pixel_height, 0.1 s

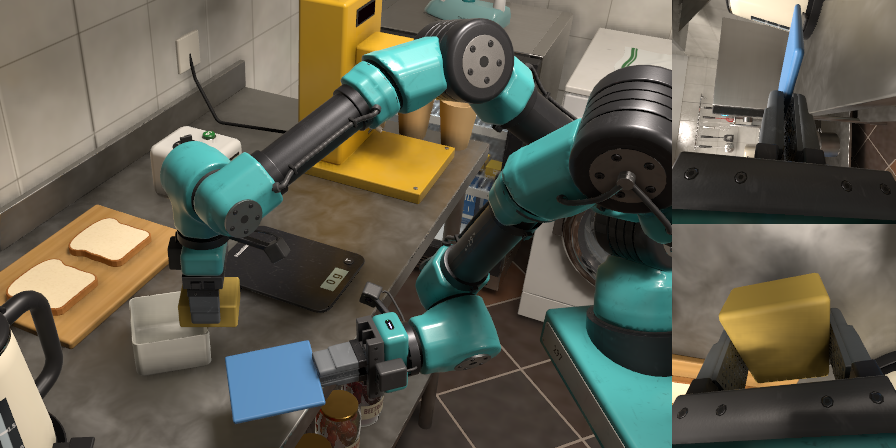R -157 688 846, 0 100 -1, 4 -1 -100, 68. L 8 689 711, -96 7 -28, 7 100 2, 6. Camera 794, 2 55 83, 100 -3 0

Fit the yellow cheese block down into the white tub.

R183292103501482500488 L324367105500500500495
